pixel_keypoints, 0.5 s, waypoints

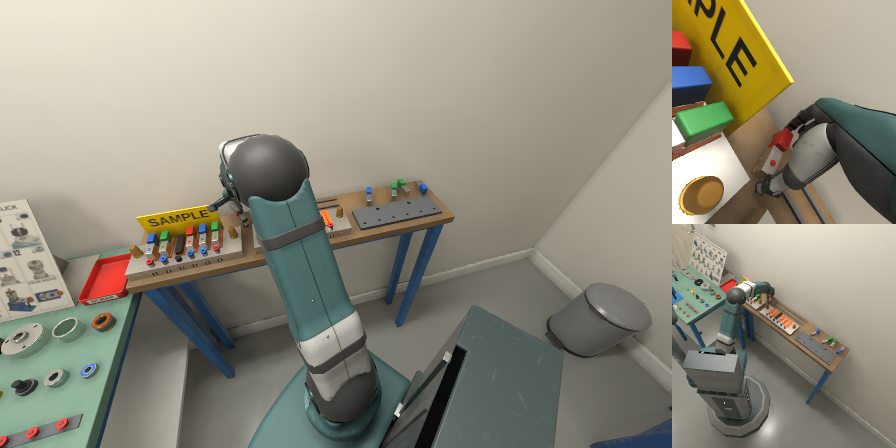R -317 -30 849, 5 70 72, -60 -55 58, 53, tips 15 0 125, 15 94 125, 6 44 74. Base. Head -53 44. Camera 600, 0 -72 -69

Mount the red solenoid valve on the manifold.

R391442498407492503400478496t500506500i500493500m500500500 B500500500
